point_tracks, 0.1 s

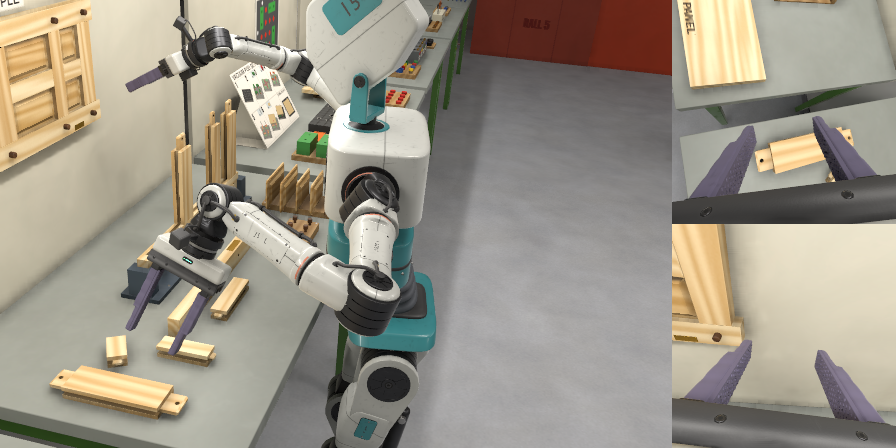R -510 -371 1835, -85 29 43, 30 -41 86, 82. L -312 190 1203, -46 87 15, -87 -48 8, 74. Base. Camera 939, 6 -89 -45
0: (174.7, 63.7, 1.783)
1: (129.3, 86.0, 1.791)
2: (150.2, 77.0, 1.879)
10: (183.3, 273.6, 1.185)
11: (129.8, 320.5, 1.207)
12: (176.5, 347.3, 1.199)
base: (0.000, 0.000, 0.000)

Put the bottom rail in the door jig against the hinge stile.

0: (174.8, 63.7, 1.784)
1: (129.4, 86.0, 1.792)
2: (150.3, 77.0, 1.879)
10: (183.4, 272.7, 1.186)
11: (129.5, 319.5, 1.207)
12: (176.7, 345.9, 1.203)
